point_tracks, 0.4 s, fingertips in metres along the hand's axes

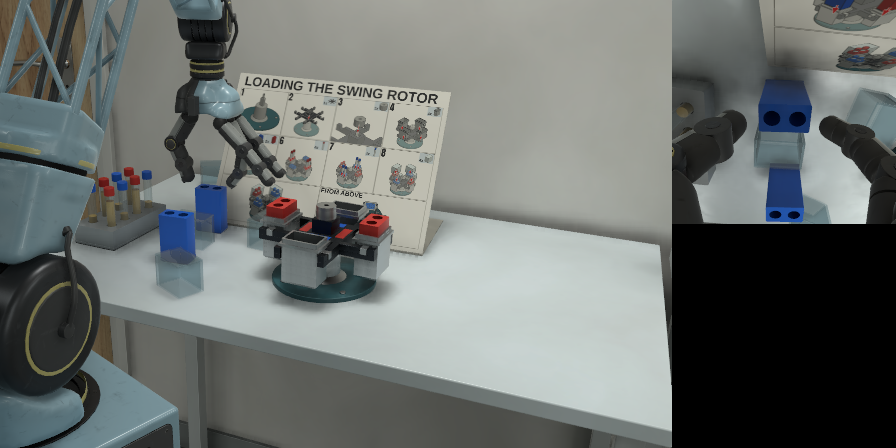R -230 -92 1352, -3 93 35, 96 13 -25, 64, tips 0 -45 175, 30 122 159, 0 42 178, -30 124 157. Base. Camera 514, 3 -93 -36
0: (207.4, 107.8, 1.310)
1: (188.5, 170.2, 1.363)
2: (230.6, 175.3, 1.342)
3 thumb: (0.000, -0.045, 0.175)
4 index: (0.030, 0.122, 0.159)
5 middle: (0.000, 0.042, 0.178)
6 ring: (-0.030, 0.124, 0.157)
base: (0.000, 0.000, 0.000)

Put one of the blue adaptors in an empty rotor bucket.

0: (207.9, 113.4, 1.313)
1: (189.0, 175.4, 1.366)
2: (231.2, 180.6, 1.345)
3 thumb: (0.000, -0.046, 0.175)
4 index: (0.030, 0.126, 0.156)
5 middle: (0.000, 0.043, 0.178)
